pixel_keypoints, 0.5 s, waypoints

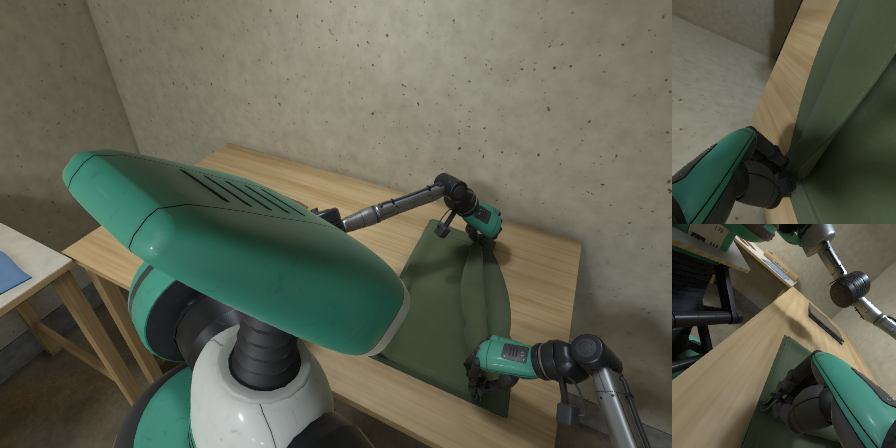R 266 304 780, -17 70 69, -86 -44 24, 0, tips 14 36 124, 22 52 126, 2 51 127, -13 49 122, -28 50 110. L 378 40 1099, 14 40 91, -89 -34 29, 0, tips 16 -38 124, 21 -54 126, 4 -48 126, -13 -49 122, -28 -51 110. Base. Camera 762, -1 -78 -63

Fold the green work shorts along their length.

R669692498665760486614717510t501461500i499545500m502545498r500548500l501546496 L649493500622510510660531489t499541500i500458499m501453500r500453499l500454496
